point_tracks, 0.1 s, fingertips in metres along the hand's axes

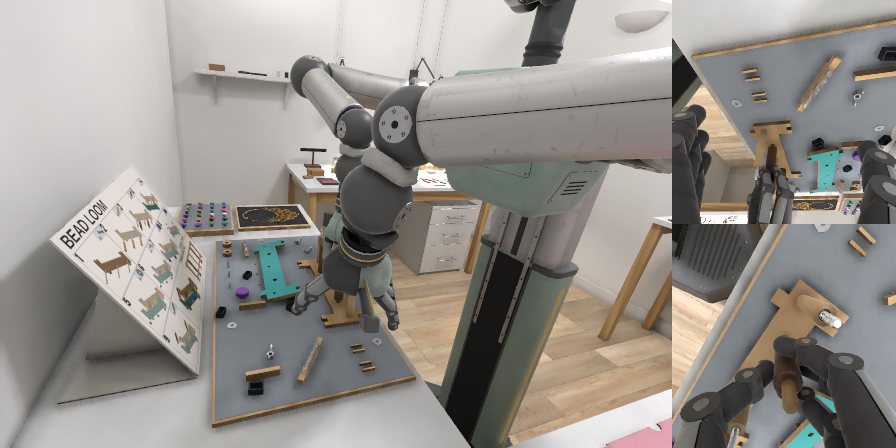R 12 112 714, -10 95 31, -53 21 -82, 17, tips 0 -16 144, 23 1 145, 0 19 147, -23 -1 145. L 16 134 506, -12 69 71, -99 -5 -11, 126, tips 0 76 145, 23 -74 147, 0 -74 147, -23 -74 147. Camera 456, 9 -93 -37
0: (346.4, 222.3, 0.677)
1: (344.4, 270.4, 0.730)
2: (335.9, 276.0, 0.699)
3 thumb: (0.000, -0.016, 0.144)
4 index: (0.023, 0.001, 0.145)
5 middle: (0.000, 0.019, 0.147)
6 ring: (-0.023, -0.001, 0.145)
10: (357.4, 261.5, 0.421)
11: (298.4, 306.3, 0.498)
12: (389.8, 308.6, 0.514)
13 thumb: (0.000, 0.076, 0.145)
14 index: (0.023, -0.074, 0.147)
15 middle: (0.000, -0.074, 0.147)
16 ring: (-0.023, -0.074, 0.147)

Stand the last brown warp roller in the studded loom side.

0: (346.6, 223.0, 0.679)
1: (343.0, 272.0, 0.725)
2: (337.8, 275.4, 0.707)
3 thumb: (0.000, -0.011, 0.142)
5 middle: (0.000, 0.011, 0.144)
6 ring: (-0.023, -0.002, 0.145)
10: (357.3, 261.3, 0.421)
11: (298.4, 306.2, 0.498)
12: (389.8, 308.5, 0.514)
